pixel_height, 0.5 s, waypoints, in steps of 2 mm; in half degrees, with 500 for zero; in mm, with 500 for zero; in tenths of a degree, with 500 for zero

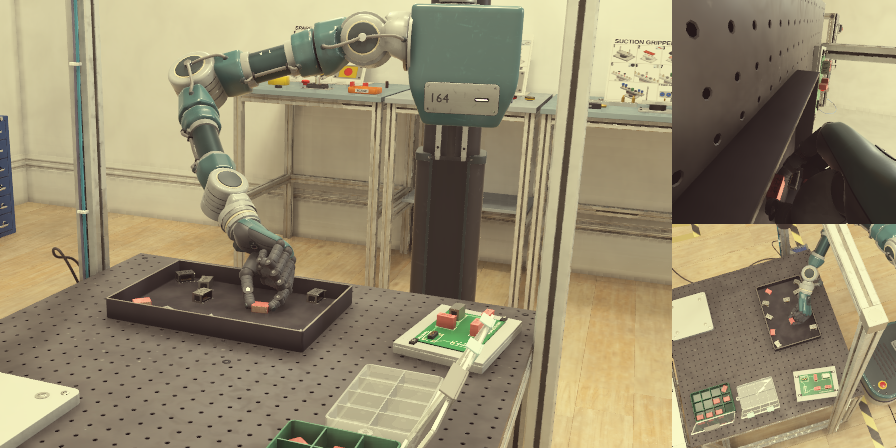R -100 446 1199, -13 62 -78, 99 0 -16, 10, tips 15 29 124, 15 63 125, 7 45 63, -10 41 57, -21 41 51. Base. Camera 1205, 1 26 97, 100 -3 0

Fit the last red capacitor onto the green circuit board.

R278293389517503496490t505538482i508463480m500500500r500501499l500500500 B500500500
